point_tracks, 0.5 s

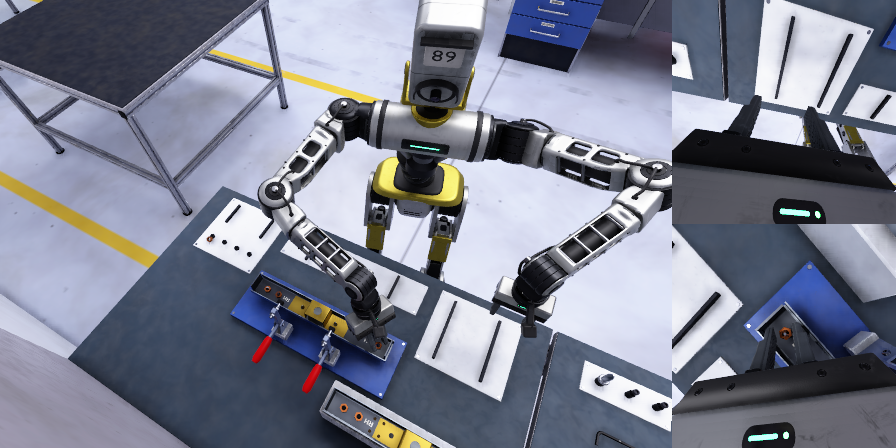R 108 302 994, 26 80 54, -85 45 -26, 24. L 406 215 914, 6 57 82, -87 -37 31, 61. Base. Camera 1067, -5 -57 -82
0: (367.3, 309.4, 0.929)
1: (384.5, 337.0, 1.000)
2: (370.3, 346.1, 0.988)
10: (526.0, 293.6, 0.816)
11: (491.0, 307.4, 0.927)
12: (526.0, 322.7, 0.902)
base: (0.000, 0.000, 0.000)

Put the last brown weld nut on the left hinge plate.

0: (368.7, 300.3, 0.902)
1: (385.8, 329.6, 0.973)
2: (372.2, 338.2, 0.962)
10: (525.9, 293.6, 0.816)
11: (490.9, 307.5, 0.927)
12: (525.9, 322.8, 0.902)
